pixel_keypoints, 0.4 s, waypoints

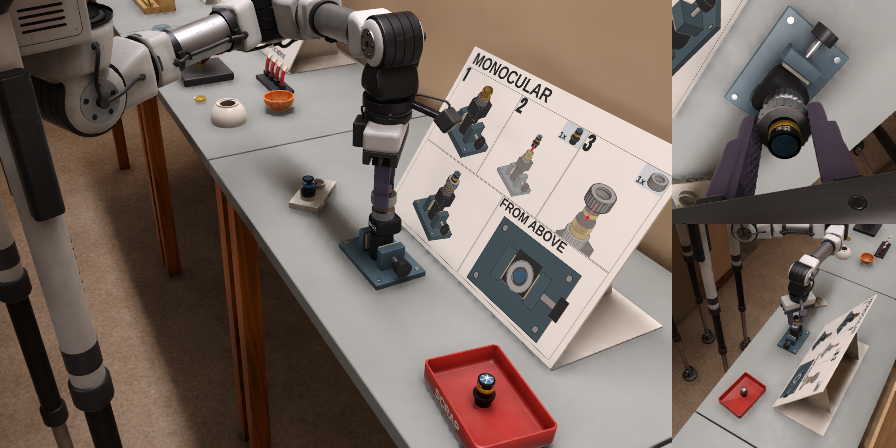R 69 -43 981, -1 84 54, -22 53 -82, 34. Base. Camera 613, 1 -84 -54

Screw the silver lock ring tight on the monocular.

R552341502557448493537463511
